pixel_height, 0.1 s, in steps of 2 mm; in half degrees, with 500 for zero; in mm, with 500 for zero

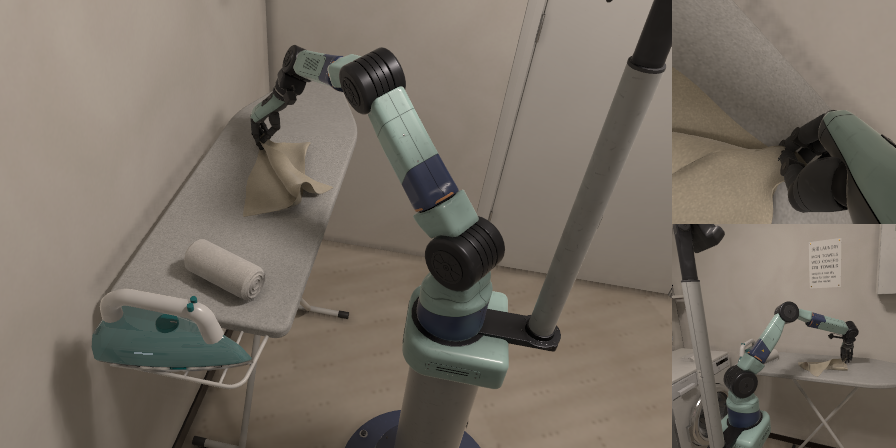R -150 859 1341, 14 99 -1, -99 14 0, 0, tips 21 66 108, 23 72 128, 4 58 126, -13 57 122, -27 58 109. Camera 1762, 2 65 76, 100 -3 0

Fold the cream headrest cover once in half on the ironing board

R269141451500500499500t503516484i498484497m500498499r500500500l500500500
